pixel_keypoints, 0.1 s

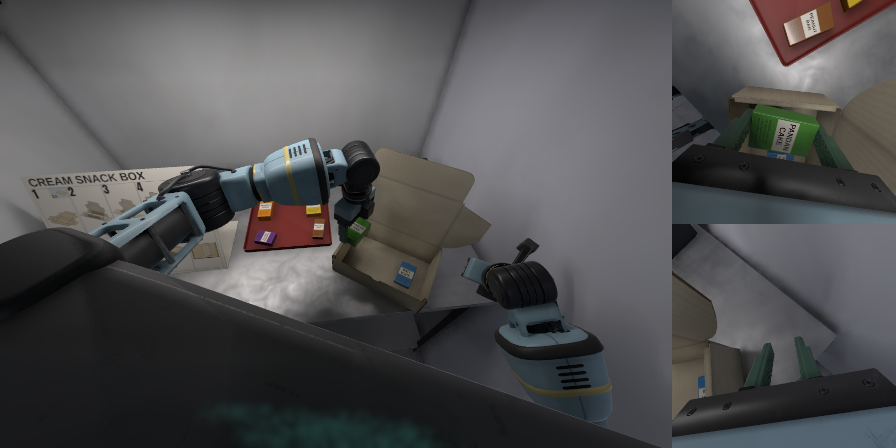R 368 130 573, 29 13 95, 87 37 -32, 30. L 46 12 615, 0 65 76, 60 -61 52, 79. Base. Head 18 50. Camera 604, 0 -64 -76

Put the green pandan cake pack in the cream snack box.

R660581500 L542469471543500474527534476 B500500500 E500500
